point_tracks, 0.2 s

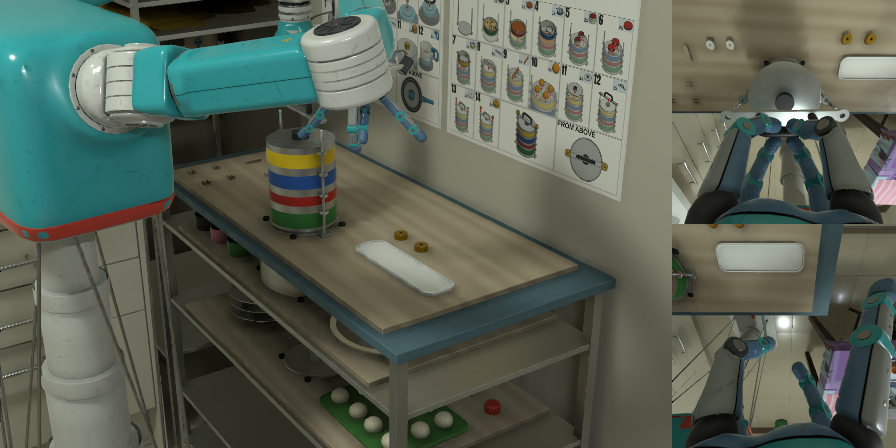R 36 -128 1472, 2 92 39, -23 38 -89, 31, tips 0 -22 123, 96 0 109, 0 22 123, -90 0 114. L -71 -256 1786, 2 92 40, 97 7 -22, 13, tips 0 13 121, 13 0 121, 0 -13 121, -13 0 121. Base. Camera 750, -2 -92 -39
0: (357.5, 63.5, 1.425)
1: (362.0, 135.3, 1.495)
2: (355.2, 145.4, 1.449)
3: (0.000, -0.022, 0.123)
4: (0.096, 0.000, 0.109)
5: (0.000, 0.022, 0.123)
6: (-0.090, 0.000, 0.114)
10: (294.4, 21.6, 1.738)
11: (305.4, 86.2, 1.782)
12: (288.5, 85.5, 1.790)
13: (0.000, 0.013, 0.121)
14: (0.013, 0.000, 0.121)
15: (0.000, -0.013, 0.121)
16: (-0.013, 0.000, 0.121)
base: (0.000, 0.000, 0.000)

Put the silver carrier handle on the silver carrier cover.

0: (357.2, 63.4, 1.425)
1: (361.9, 135.1, 1.495)
2: (355.0, 145.3, 1.449)
3: (0.000, -0.021, 0.123)
4: (0.095, 0.000, 0.109)
5: (0.000, 0.023, 0.124)
6: (-0.094, 0.000, 0.110)
10: (293.4, 28.8, 1.746)
11: (302.2, 92.8, 1.790)
12: (292.0, 92.6, 1.795)
13: (0.000, 0.003, 0.116)
14: (-0.002, 0.000, 0.113)
15: (0.000, 0.002, 0.112)
16: (0.001, 0.000, 0.113)
